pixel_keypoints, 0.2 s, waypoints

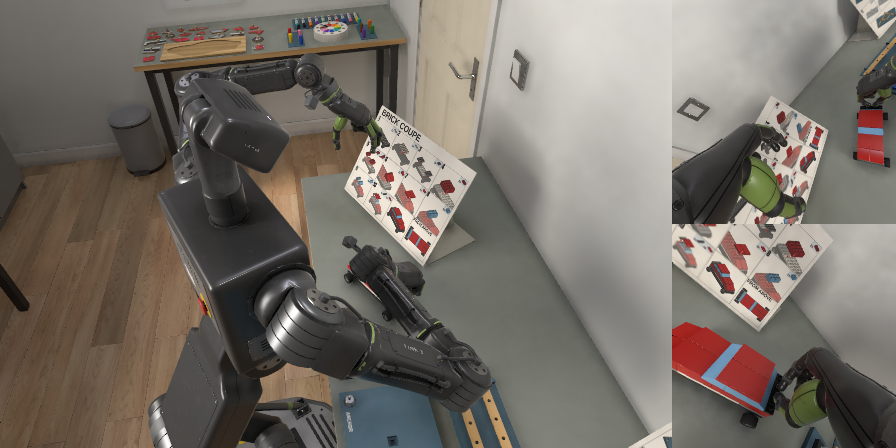R 161 173 1250, 7 72 69, 83 -43 36, 0, tips 16 39 121, 17 56 122, 6 43 68, -10 40 60, -21 39 54. L 50 -199 1299, 5 74 67, -99 -7 14, 75, tips 15 -2 124, 24 -92 125, 6 -92 125, -10 -40 66, -21 -40 59. Base. Camera 1061, -5 -74 -68

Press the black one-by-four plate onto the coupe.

R565547489557603486571590493t498480503i498520504m500500507r500501505l500500504 L517320500502381500536384501t500500500m500500500l500500500 B500500500
